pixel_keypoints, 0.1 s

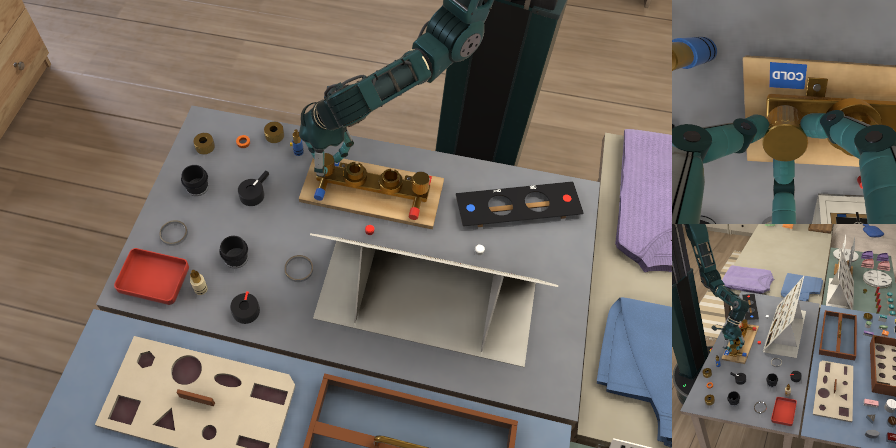R -23 -138 1555, 3 52 85, 75 55 -36, 30, tips 0 -23 152, 21 12 152, -20 11 152. Base. Camera 1321, -3 -52 -85

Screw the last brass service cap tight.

R486351499484396498493412500t500513495i484490492m515491492 B500500500
